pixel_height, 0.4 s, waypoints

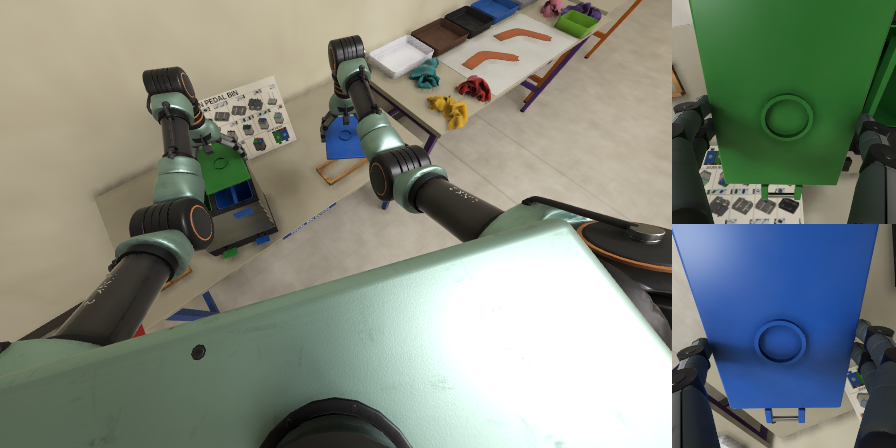R 28 546 572, 2 100 0, -100 2 -8, 126, tips 0 -76 145, 12 69 146, -12 68 146. L -354 549 460, -1 100 -1, -89 -1 -45, 126, tips 0 75 145, 12 -69 146, -12 -69 146. Base. Camera 920, 0 91 42, 100 0 0

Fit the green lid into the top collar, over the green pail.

R343133375500500500486t500521506i500484503m500485503 L220161372500500500487t500479506i500515503m500515503 B475594478
